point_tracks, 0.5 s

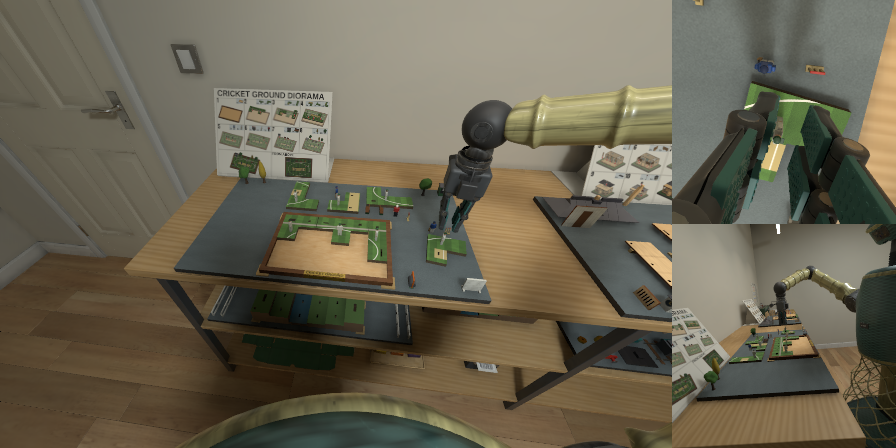R 281 -11 631, -1 74 67, 96 20 -21, 19. Base. Head -7 42. Camera 511, 0 -74 -67
0: (465.8, 176.3, 0.551)
1: (440.5, 216.8, 0.636)
2: (457.2, 219.9, 0.627)
base: (0.000, 0.000, 0.000)
head: (-0.123, 0.732)

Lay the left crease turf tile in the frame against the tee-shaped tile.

0: (464.2, 178.3, 0.555)
1: (439.8, 218.5, 0.639)
2: (456.5, 221.5, 0.631)
base: (0.000, 0.000, -0.001)
head: (-0.121, 0.733)
